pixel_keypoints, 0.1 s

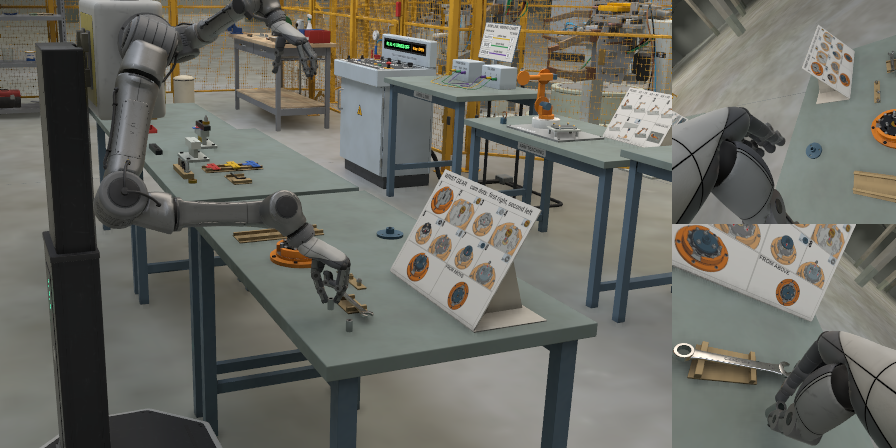R -10 164 1913, 0 96 28, 99 3 -13, 3, tips 16 36 134, 17 62 136, 7 47 72, -11 44 63. L -133 -457 2547, -2 96 28, -89 -15 43, 104, tips 9 10 133, 25 -112 135, 6 -113 135, -11 -113 131. Base. Camera 743, 2 -96 -28

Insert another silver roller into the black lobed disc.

R493514502490590502497590503t500507498i501493498m500501498r500500499 L455209500 B500500500
